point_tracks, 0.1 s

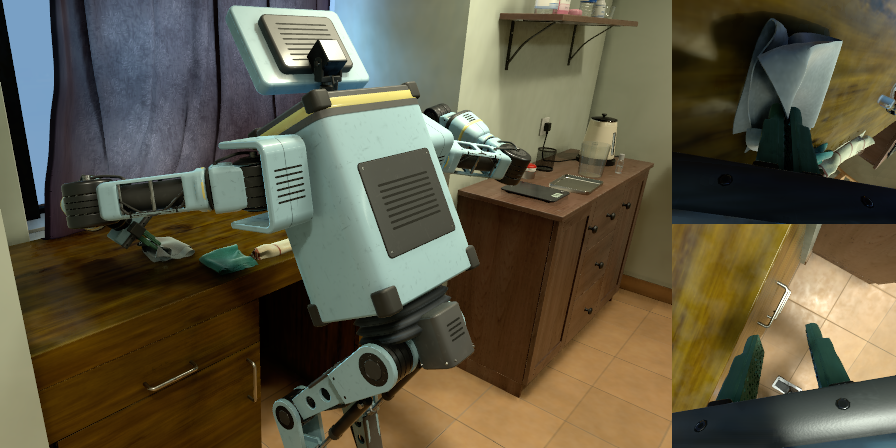R 324 -182 1818, -2 81 59, 100 5 -4, 40. L -514 57 1482, 44 53 73, 53 -80 27, 3. Base. Camera 1399, 4 -93 -36
0: (432.7, 139.5, 1.747)
1: (419.5, 170.2, 1.819)
2: (436.8, 171.1, 1.817)
10: (122.6, 220.3, 1.395)
11: (156.2, 239.6, 1.485)
12: (151.0, 246.4, 1.479)
base: (0.000, 0.000, 0.000)

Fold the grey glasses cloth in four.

0: (432.7, 139.6, 1.747)
1: (419.6, 170.3, 1.819)
2: (436.9, 171.2, 1.817)
10: (121.1, 222.4, 1.393)
11: (155.4, 240.7, 1.484)
12: (150.3, 247.7, 1.478)
